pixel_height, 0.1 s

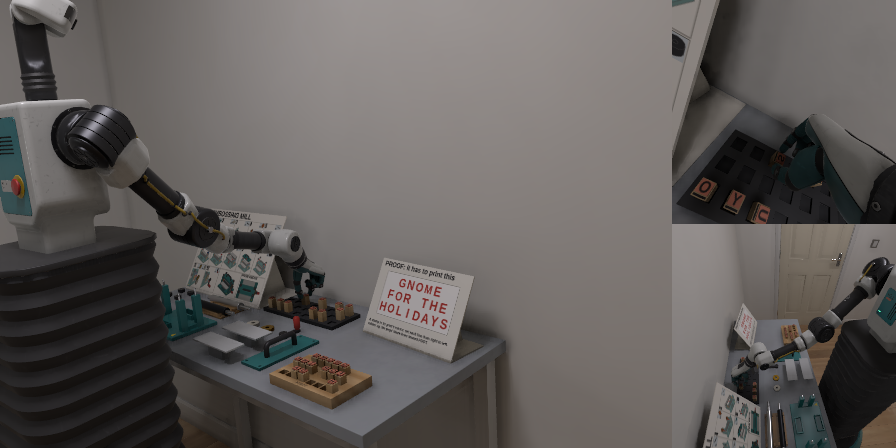R -139 550 1711, -15 98 15, 70 0 72, 10, tips 15 29 124, 15 65 126, 6 44 74, -10 40 66, -22 39 59. Base. Camera 595, -2 20 98, 100 8 0

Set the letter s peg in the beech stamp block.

R304294040500500500495t500504500i501494500m500500500r500500500l500500500 B500500500
